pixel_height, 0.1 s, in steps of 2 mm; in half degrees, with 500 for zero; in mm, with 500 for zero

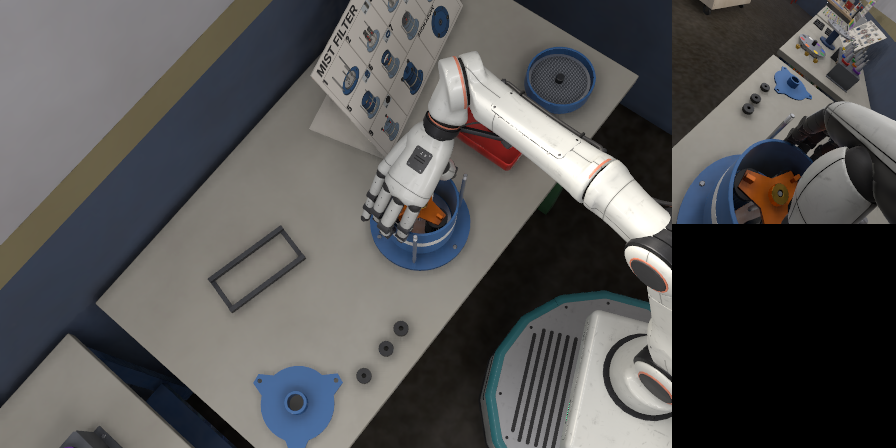R 45 1315 470, 1 100 0, -63 0 -77, 136, tips 27 -20 174, 30 140 177, 5 140 176, -19 131 172, -40 158 138. Camera 2308, -9 95 31, 100 9 0

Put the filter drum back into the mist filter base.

R420204496500500500487t497522505i499493501m501488500r501489500l500500500
